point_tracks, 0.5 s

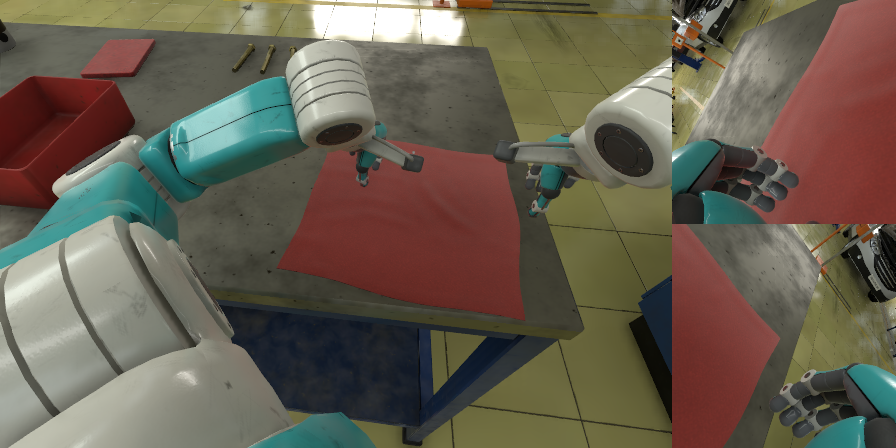R 204 -29 349, 0 63 77, 34 -73 59, 29, tips 10 12 82, 14 50 83, 3 50 82, -8 51 80, -19 52 72. L 38 -61 413, 1 62 78, -40 72 -57, 22, tips 11 -19 81, 14 -50 83, 3 -52 82, -8 -52 80, -19 -53 72. Camera 1207, 0 -63 -77
0: (607.0, 83.4, 0.256)
1: (534.8, 211.8, 0.334)
2: (534.3, 179.3, 0.363)
3: (0.010, 0.012, 0.082)
4: (0.014, 0.050, 0.083)
5: (0.003, 0.050, 0.082)
6: (-0.008, 0.051, 0.080)
7: (-0.019, 0.052, 0.072)
10: (374.5, 77.6, 0.319)
11: (360.2, 183.9, 0.401)
12: (372.5, 161.7, 0.425)
13: (0.011, -0.019, 0.081)
14: (0.014, -0.050, 0.083)
15: (0.003, -0.052, 0.082)
16: (-0.008, -0.052, 0.080)
17: (-0.019, -0.053, 0.072)

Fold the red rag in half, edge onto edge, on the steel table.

0: (560.5, 111.8, 0.302)
1: (507.5, 218.7, 0.380)
2: (506.9, 188.7, 0.410)
7: (-0.019, 0.051, 0.072)
10: (328.3, 76.6, 0.342)
11: (323.8, 179.7, 0.421)
12: (335.0, 155.2, 0.450)
13: (0.010, -0.012, 0.082)
14: (0.014, -0.050, 0.082)
15: (0.003, -0.050, 0.082)
16: (-0.008, -0.051, 0.080)
17: (-0.019, -0.052, 0.072)
